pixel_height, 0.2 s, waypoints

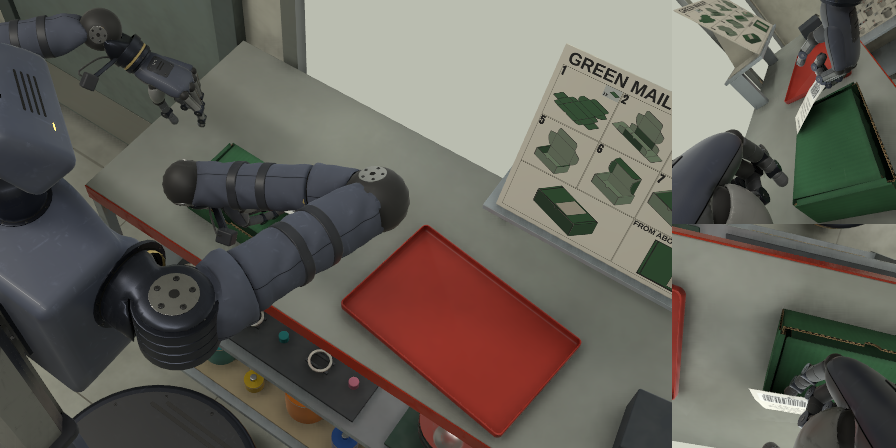R -83 1218 882, 84 24 49, -27 96 -1, 25, tips 15 27 124, 14 91 125, 6 44 74, -10 40 66, -21 39 60. L -269 1214 1056, 21 98 -7, -93 22 31, 26, tips 15 -18 124, 15 -75 125, 6 -44 74, -10 -41 66, -21 -39 59. Base. Camera 1370, 0 83 56, 100 -1 0

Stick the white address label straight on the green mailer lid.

R266192149500500500498t500498500i501497501m500500500r500500500l500500500 L195117147499501498497t500498500i500504500m500500500r500500500l500500500 B500500500
